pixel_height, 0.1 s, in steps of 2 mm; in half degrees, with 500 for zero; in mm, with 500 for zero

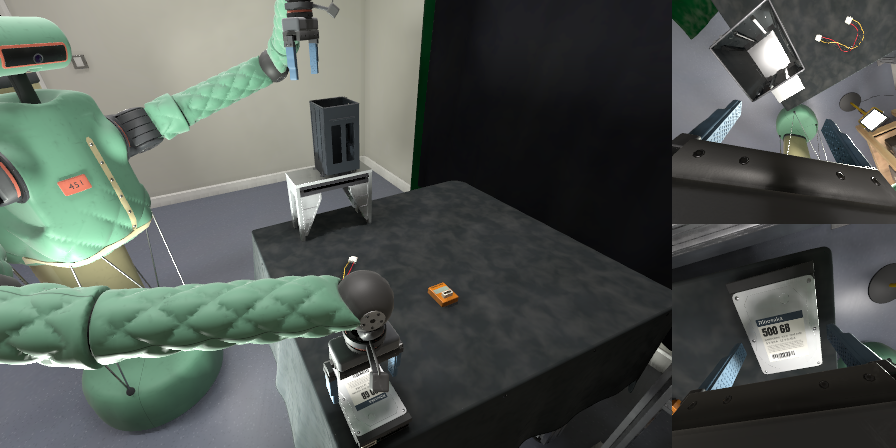R 26 556 340, 0 100 0, -92 0 -39, 110. L -88 100 931, 0 100 0, -37 0 -93, 110. Camera 1325, -2 53 85, 100 5 0

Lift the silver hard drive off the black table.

R364382382 L304071612500500500500
